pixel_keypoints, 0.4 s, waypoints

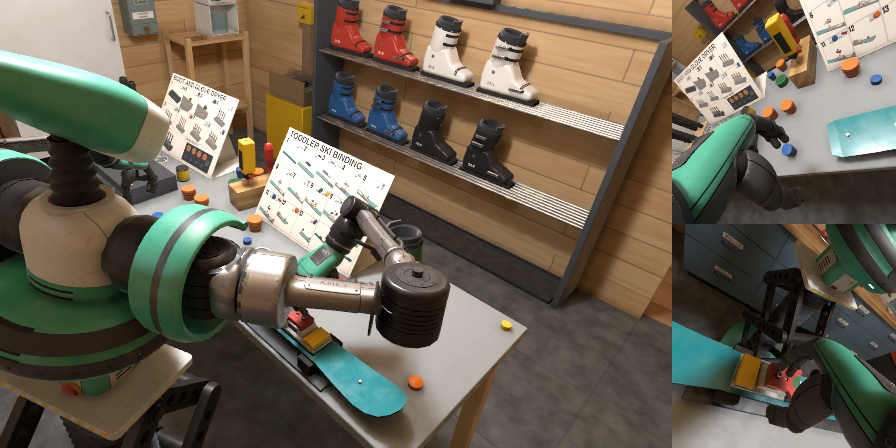R -43 173 1002, -5 83 56, -85 26 -46, 46, tips 15 16 124, 24 78 126, 6 77 125, -10 40 66, -22 40 59. L -522 -79 1243, -6 83 55, -39 49 -78, 63, tips 15 -8 125, 24 -85 125, 6 -86 126, -10 -40 66, -22 -39 60. Base. Camera 817, 5 -83 -55

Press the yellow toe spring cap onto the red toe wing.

R502552508512614499486619516t500501500i500499500m500499500r500500500l500500500 L297394500t500500500i500501500m500501500l500500500 B500500500
